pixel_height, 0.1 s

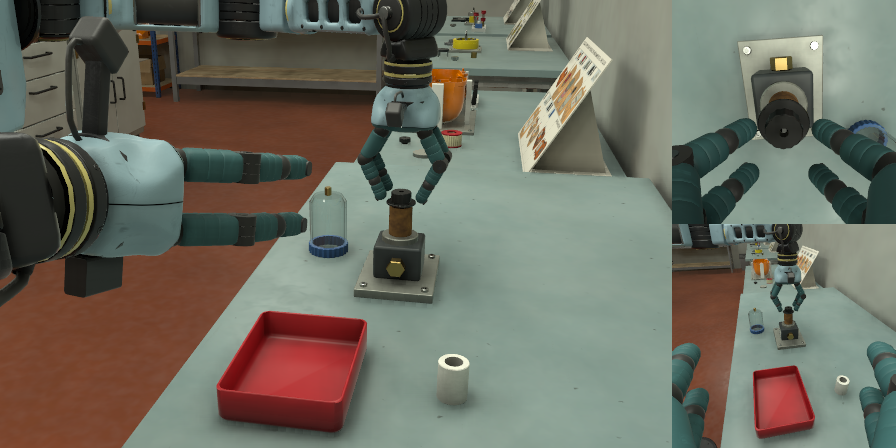R -91 147 463, 35 24 91, 93 1 -36, 112, tips 19 -66 131, 19 66 131, -19 66 131, -19 -66 131. L 88 287 891, 0 100 1, -96 0 28, 37, tips 19 27 131, 19 -27 131, -19 -26 131, -19 26 131. Base. Camera 410, 0 35 93, 100 0 0

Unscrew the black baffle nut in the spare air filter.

R201184263500500500500 L405186124500514500499t500501500i500500500m500501500r500500500
